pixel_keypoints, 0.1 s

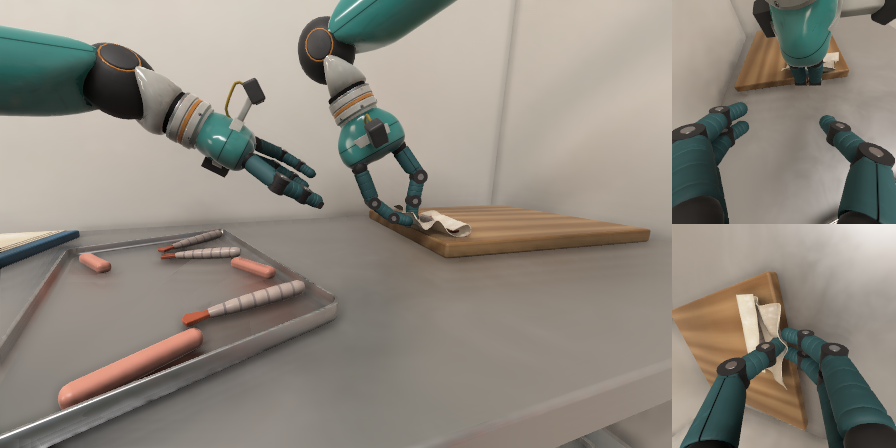R 100 -16 380, 48 86 20, -88 48 6, 0, tips 0 -7 147, 12 5 148, -12 5 148. L -42 -54 382, 81 42 42, 22 44 -87, 80, tips 0 49 146, 12 -48 146, -12 -48 147. Base. Head -18 12. Camera 957, 0 -98 -21

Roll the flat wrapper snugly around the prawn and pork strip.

R535357499576470499564480499t500509496i500493497m500493497 L389376500475461506466429496t500500500i500500500m500500500 B500500500
